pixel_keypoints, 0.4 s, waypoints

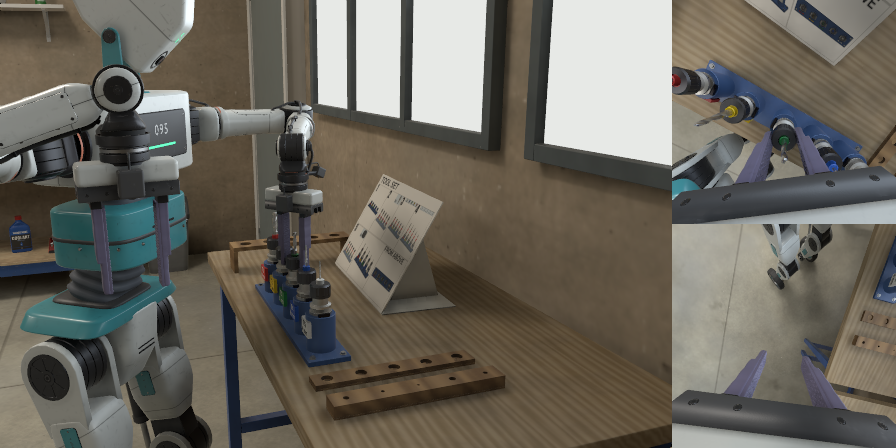R -276 77 899, 1 97 24, 91 -11 40, 64. L -94 83 1489, 1 97 23, 84 12 -53, 41. Base. Camera 580, -1 -97 -24

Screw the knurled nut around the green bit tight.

R293455500 L457476500462557495456549504 B500500500
